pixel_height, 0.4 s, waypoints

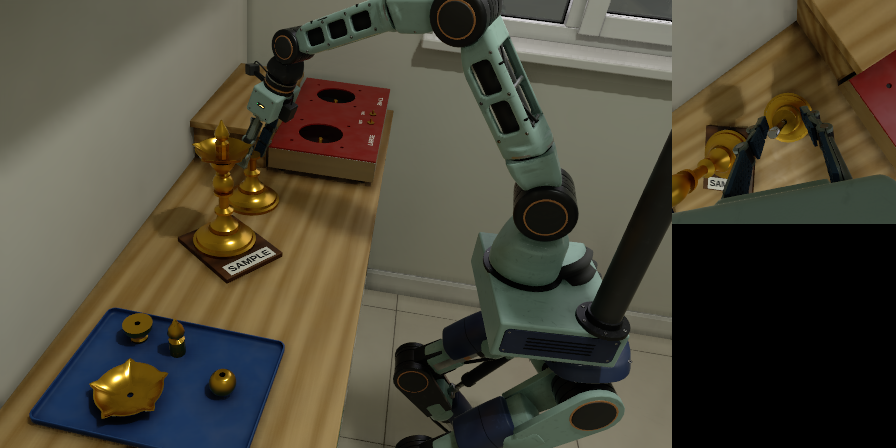R -134 613 1149, -30 94 16, 47 0 88, 57. Base. Camera 739, 5 57 82, 100 -9 0

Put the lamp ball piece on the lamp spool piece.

R275141172500500500500 B500500500
